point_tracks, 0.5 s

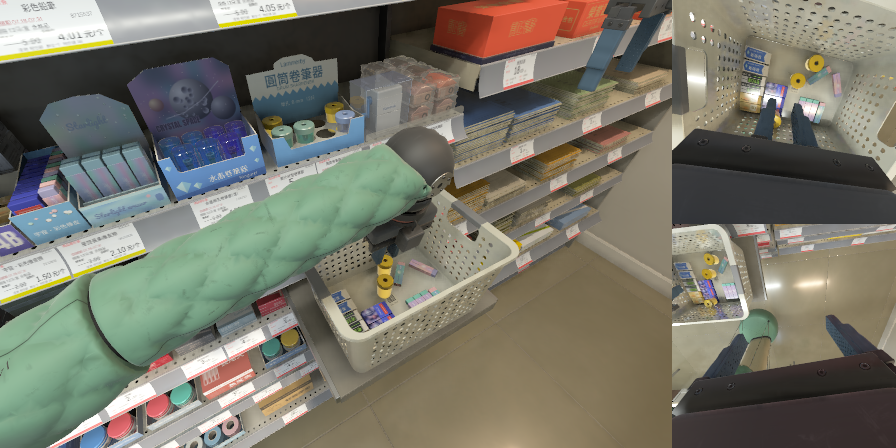R 398 -222 436, 5 73 68, 81 -42 39, 110. L 87 51 531, -4 59 80, 89 -34 30, 22. Camera 1533, -5 -73 -69
0: (667.8, -39.6, 0.354)
1: (587.5, 80.7, 0.410)
2: (628.4, 60.6, 0.461)
10: (398.9, 209.3, 0.435)
11: (394.2, 247.6, 0.538)
12: (374.1, 256.5, 0.525)

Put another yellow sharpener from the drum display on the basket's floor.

0: (667.7, -39.8, 0.353)
1: (587.2, 80.7, 0.410)
2: (628.2, 60.5, 0.461)
10: (372.3, 208.5, 0.522)
11: (371.2, 241.6, 0.625)
12: (356.0, 248.1, 0.614)
